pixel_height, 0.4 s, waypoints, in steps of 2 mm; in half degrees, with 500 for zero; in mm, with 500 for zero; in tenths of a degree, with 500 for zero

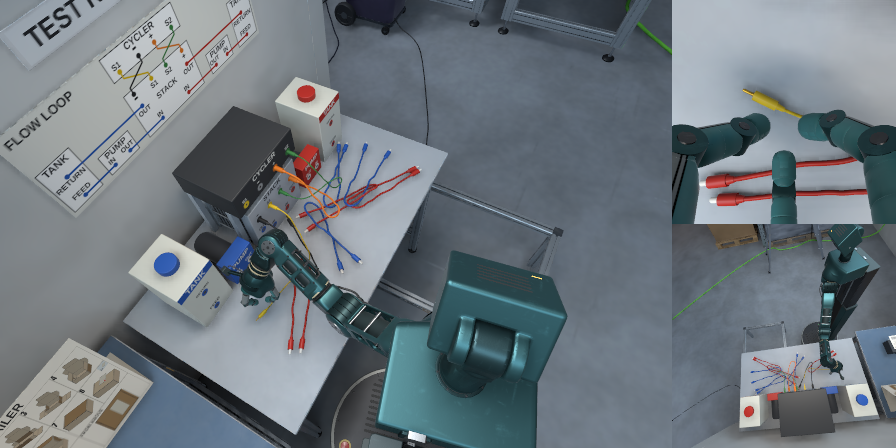R -298 1146 424, -11 99 -6, 70 12 70, 24, tips 0 -21 153, 18 10 152, -17 10 152. Base. Camera 2055, -6 86 50, 100 6 0

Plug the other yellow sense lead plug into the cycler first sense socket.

R259301450499487494501t500500500i500500500m500500500 B500500500
